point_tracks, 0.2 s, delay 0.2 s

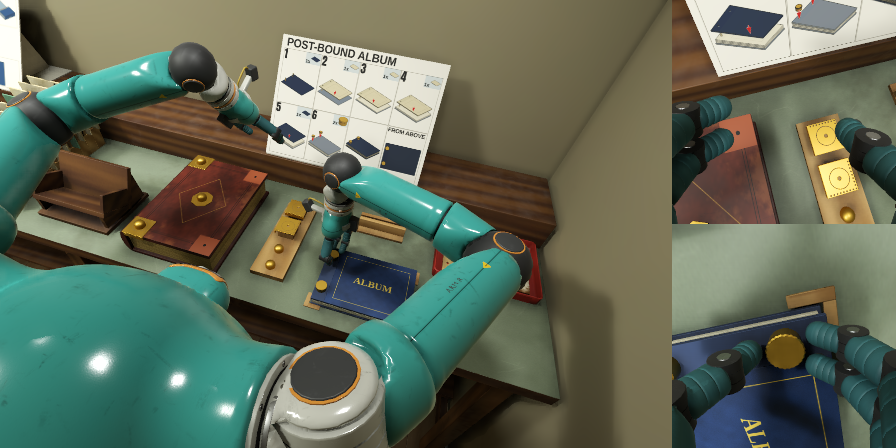R -5 67 814, -7 69 72, 44 -63 65, 27, tips 0 -23 146, 12 22 146, -12 22 147. L -159 -203 778, 28 19 94, 83 45 -34, 66, tips 0 42 145, 12 -41 147, -12 -41 146. Base. Camera 676, 7 -69 -72
0: (336.7, 215.4, 0.728)
1: (328.2, 259.3, 0.799)
2: (337.3, 245.3, 0.829)
3: (0.000, -0.023, 0.146)
4: (0.012, 0.022, 0.146)
5: (-0.012, 0.022, 0.147)
10: (232.8, 103.4, 0.665)
11: (278.1, 138.1, 0.763)
12: (248.6, 124.1, 0.792)
13: (0.000, 0.042, 0.145)
14: (0.012, -0.041, 0.147)
15: (-0.012, -0.041, 0.146)
base: (0.000, 0.000, 0.000)

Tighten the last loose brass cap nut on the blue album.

0: (337.6, 215.5, 0.727)
1: (335.5, 256.1, 0.806)
2: (331.2, 248.6, 0.821)
3: (0.000, -0.015, 0.146)
4: (0.012, 0.014, 0.146)
5: (-0.012, 0.014, 0.147)
10: (232.6, 103.4, 0.665)
11: (278.0, 138.1, 0.763)
12: (248.4, 124.1, 0.793)
